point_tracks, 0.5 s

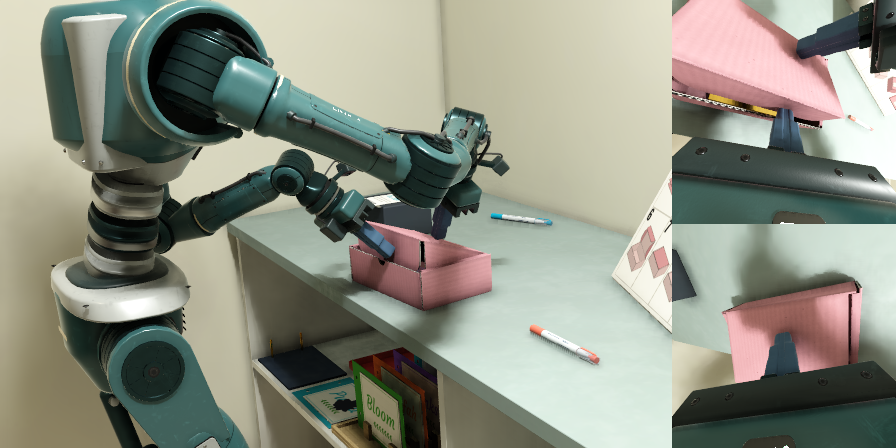R 180 12 1637, -13 80 59, 49 57 -66, 0. L 85 43 1599, 75 62 23, 43 -19 -88, 0. Base. Camera 1338, -8 -96 -25
0: (452.2, 173.3, 1.566)
1: (434.9, 226.9, 1.644)
2: (441.3, 233.5, 1.630)
10: (331.7, 204.6, 1.571)
11: (387.5, 247.4, 1.590)
12: (381.9, 249.4, 1.608)
base: (0.000, 0.000, 0.000)

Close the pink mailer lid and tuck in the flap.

0: (450.5, 176.9, 1.566)
1: (433.0, 230.6, 1.643)
2: (439.4, 237.2, 1.630)
10: (325.5, 205.6, 1.565)
11: (381.8, 248.3, 1.584)
12: (376.2, 250.3, 1.602)
